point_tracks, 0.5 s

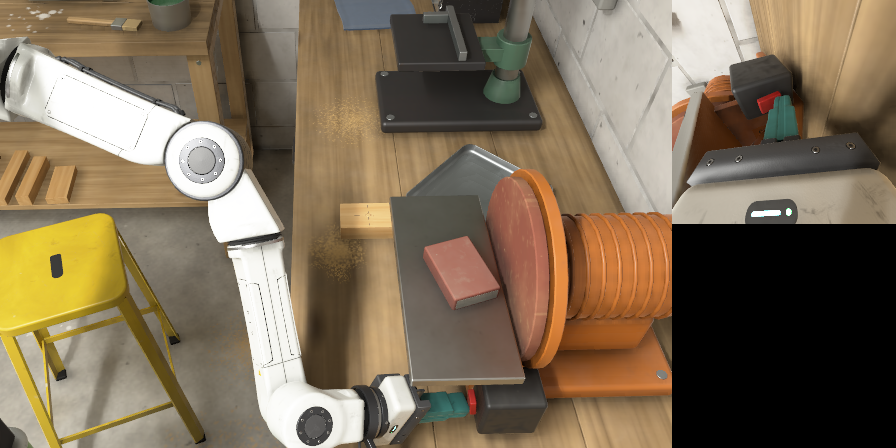R 164 246 856, 91 5 41, -32 71 63, 0. Camera 841, 0 -68 -73
0: (377.8, 410.9, 0.807)
1: (458.9, 400.1, 0.850)
2: (452.4, 407.8, 0.863)

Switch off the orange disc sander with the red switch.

0: (376.7, 410.8, 0.806)
1: (458.0, 399.9, 0.849)
2: (451.4, 407.8, 0.862)
